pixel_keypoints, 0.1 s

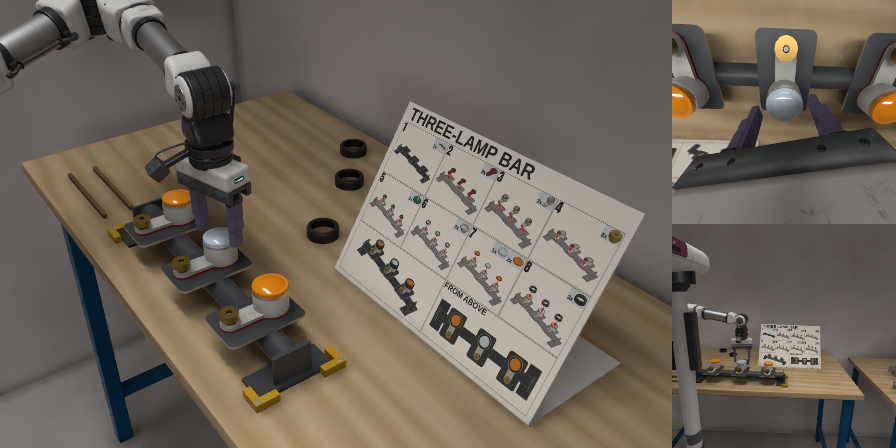R -180 9 1096, 1 84 54, -78 -33 53, 64. Base. Camera 711, -1 -84 -54

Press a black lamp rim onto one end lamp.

R378382494409504491364472498 B500500500
